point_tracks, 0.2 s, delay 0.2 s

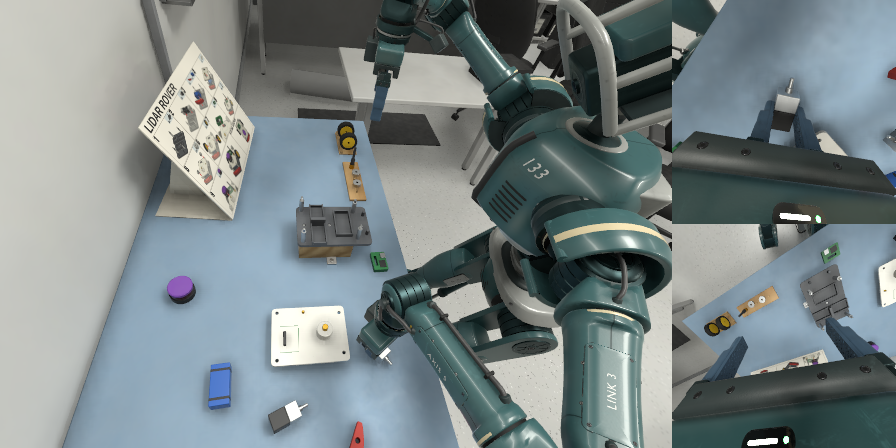R 88 -261 691, -12 65 75, -15 74 -66, 110. L 83 245 664, -12 65 75, -74 45 -50, 27. Base. Camera 675, 12 -65 -75
0: (391.4, 37.3, 0.601)
1: (378.9, 84.1, 0.734)
2: (375.1, 114.7, 0.649)
10: (390.9, 319.1, 0.574)
11: (368.2, 352.0, 0.652)
12: (384.0, 337.1, 0.676)
base: (0.000, 0.000, 0.000)

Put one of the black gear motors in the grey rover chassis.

10: (390.8, 309.5, 0.564)
11: (372.4, 339.6, 0.649)
12: (379.4, 333.5, 0.659)
